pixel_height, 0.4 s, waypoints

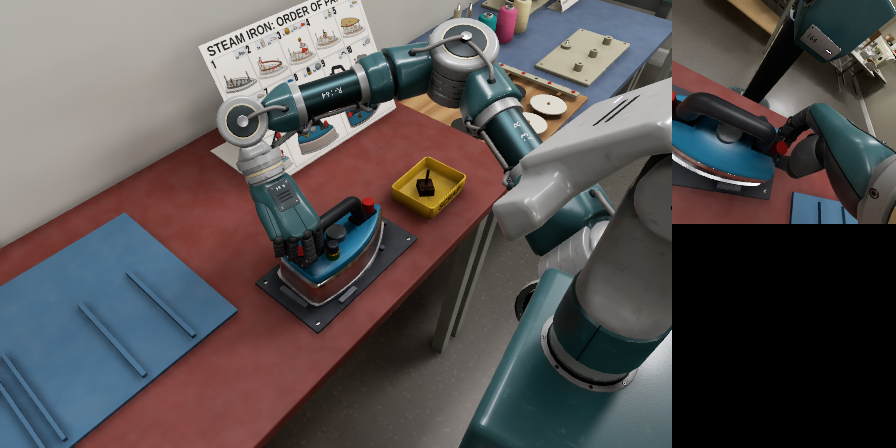R -54 605 513, 0 100 0, 61 0 -79, 12, tips 14 31 124, 24 58 126, 6 57 125, -10 40 61, -21 39 55. Base. Camera 707, 0 72 69, 100 0 0

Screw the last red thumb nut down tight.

R300251102500526501488t502505499i499497499m500498499r500501497l500500498 B500500500
